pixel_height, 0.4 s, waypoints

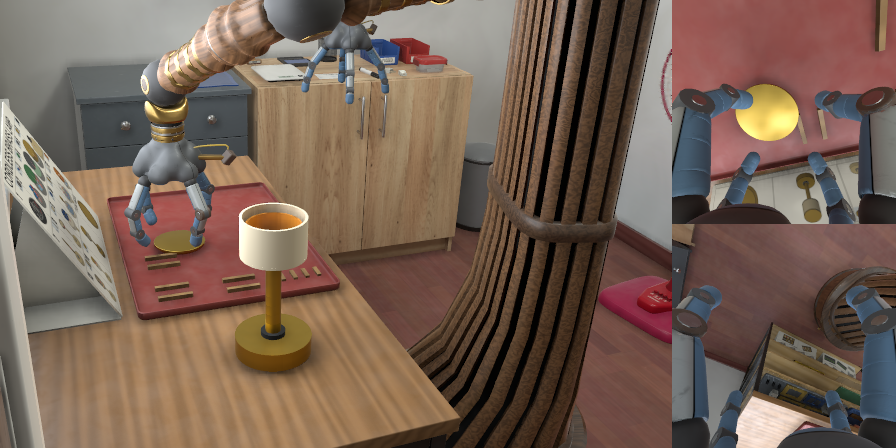R 47 521 2018, 0 100 0, 9 0 -100, 195, tips 0 -110 179, 109 0 179, 0 109 179, -109 0 179. L -288 624 1306, 0 100 0, 76 0 -65, 111, tips 0 65 179, 65 0 179, 0 -65 179, -65 0 178. Base. Camera 681, 2 42 91, 100 -4 0

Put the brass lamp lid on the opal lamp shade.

R345086160t500500500i500500500m500500500r500500500 L172226057500500500495t500497500i498500500m500502500r502500500 B500500500
